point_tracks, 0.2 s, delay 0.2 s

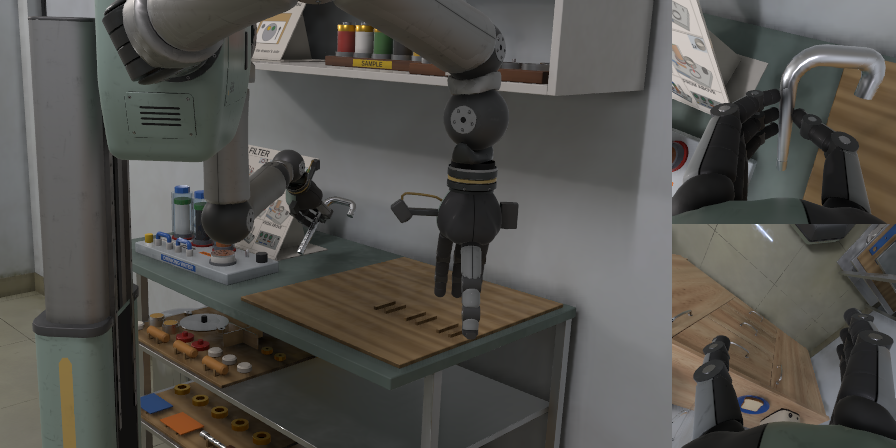R 160 100 1022, -3 97 23, 4 -23 97, 126, tips 0 -75 145, 23 74 147, 0 74 147, -23 74 147. L -51 -20 2081, 25 49 83, 87 27 -42, 12, tips 0 18 144, 23 -12 146, 0 -12 146, -23 -12 146. Base. Camera 614, 2 -97 -23
0: (468.8, 209.6, 0.994)
1: (469.4, 323.5, 0.951)
2: (456.6, 285.3, 1.093)
3: (0.000, -0.075, 0.145)
4: (0.023, 0.074, 0.147)
5: (0.000, 0.074, 0.147)
6: (-0.023, 0.074, 0.147)
10: (301.4, 190.7, 1.981)
11: (320.4, 216.9, 2.075)
12: (309.6, 213.6, 2.088)
13: (0.000, 0.018, 0.144)
14: (0.023, -0.012, 0.146)
15: (0.000, -0.012, 0.146)
16: (-0.023, -0.012, 0.146)
base: (0.000, 0.000, 0.000)

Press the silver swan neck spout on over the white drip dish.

0: (468.9, 209.4, 0.994)
1: (469.4, 323.4, 0.951)
2: (456.7, 285.1, 1.093)
10: (264.1, 189.9, 1.987)
11: (294.0, 206.0, 2.079)
12: (287.9, 204.9, 2.090)
13: (0.000, -0.002, 0.136)
14: (0.023, -0.003, 0.142)
15: (0.000, -0.001, 0.142)
16: (-0.023, -0.001, 0.142)
